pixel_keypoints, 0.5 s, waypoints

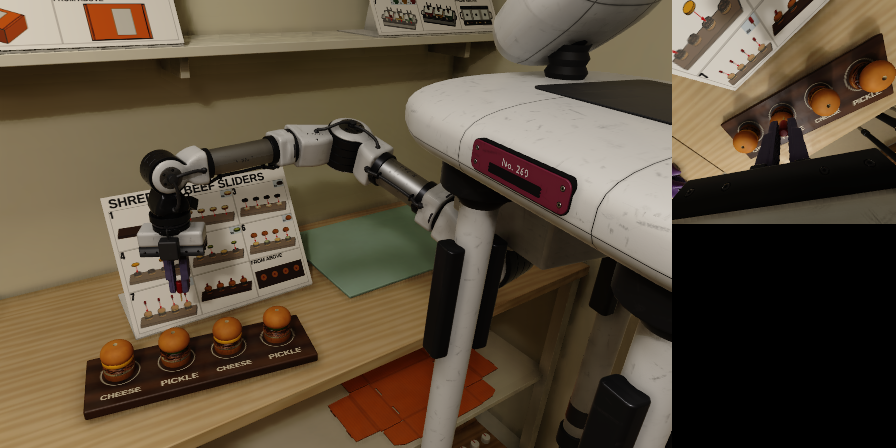R -294 115 930, -2 90 43, 100 -2 10, 12. Base. Camera 673, 2 -90 -43

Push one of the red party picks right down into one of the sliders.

R269541426274631432289630432 B501499500
